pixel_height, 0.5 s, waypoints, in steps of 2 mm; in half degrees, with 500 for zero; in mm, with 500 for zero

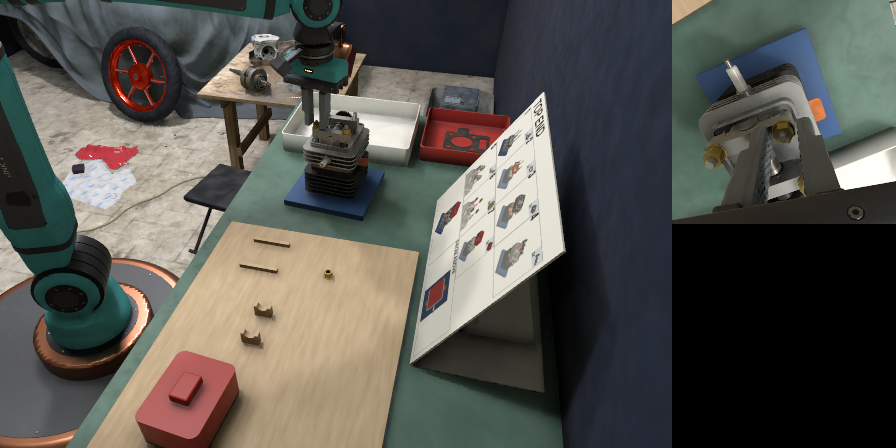R -37 483 907, 0 100 0, -89 0 46, 21. Camera 1442, 0 63 77, 100 0 0

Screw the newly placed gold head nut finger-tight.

R316119479500360500500
